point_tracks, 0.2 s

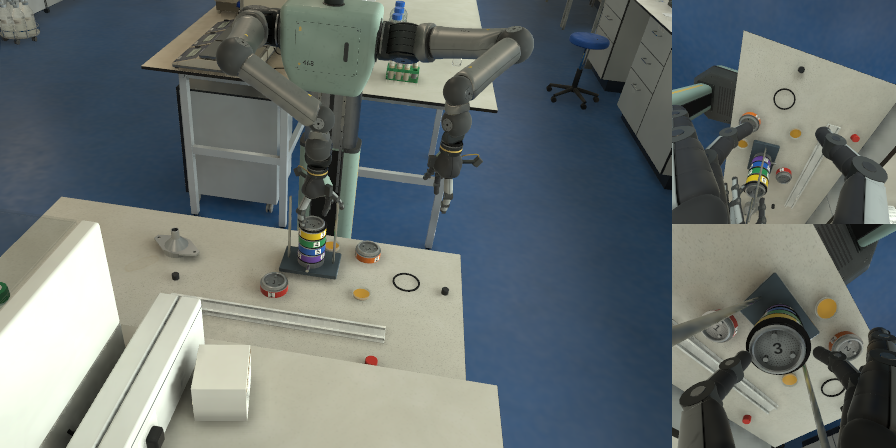R -63 -22 1714, -7 81 58, 68 -39 62, 71, tips 0 -48 145, 23 94 136, 0 42 147, -23 93 136. L 291 -73 1609, -7 81 58, 7 58 -81, 73, tips 0 47 145, 23 -102 130, 0 -44 147, -23 -99 132. Base. Camera 1162, 7 -81 -58
0: (315.8, 181.2, 1.643)
1: (302.9, 221.5, 1.685)
2: (324.5, 209.7, 1.742)
3: (0.000, -0.048, 0.145)
4: (0.023, 0.094, 0.136)
5: (0.000, 0.042, 0.147)
6: (-0.023, 0.093, 0.136)
10: (447.3, 159.4, 1.540)
11: (443.0, 206.3, 1.572)
12: (435.7, 188.2, 1.647)
13: (0.000, 0.047, 0.145)
14: (0.023, -0.102, 0.130)
15: (0.000, -0.044, 0.147)
16: (-0.023, -0.099, 0.132)
base: (0.000, 0.000, 0.000)

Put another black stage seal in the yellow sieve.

0: (314.2, 172.5, 1.627)
1: (300.2, 214.0, 1.666)
2: (324.1, 201.3, 1.728)
3: (0.000, -0.050, 0.145)
4: (0.023, 0.103, 0.129)
5: (0.000, 0.048, 0.147)
6: (-0.023, 0.102, 0.129)
10: (430.5, 160.4, 1.563)
11: (428.2, 206.2, 1.598)
12: (418.7, 188.7, 1.669)
13: (0.000, 0.045, 0.145)
14: (0.023, -0.102, 0.128)
15: (0.000, -0.039, 0.147)
16: (-0.023, -0.102, 0.129)
